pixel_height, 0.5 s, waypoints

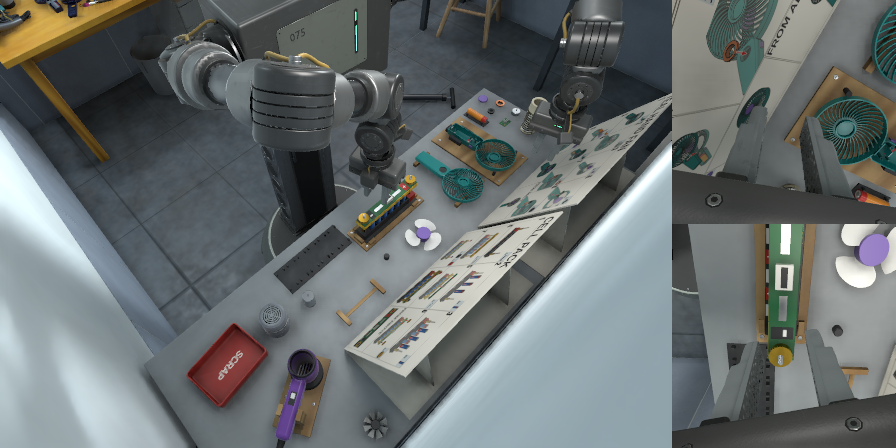R 44 776 553, 0 100 0, 85 0 -52, 34. L 444 783 661, 0 100 0, -86 0 51, 28. Base. Camera 924, -5 85 52, 100 6 0

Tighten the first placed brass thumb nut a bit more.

R369198150500412500500 L543151141 B500500500
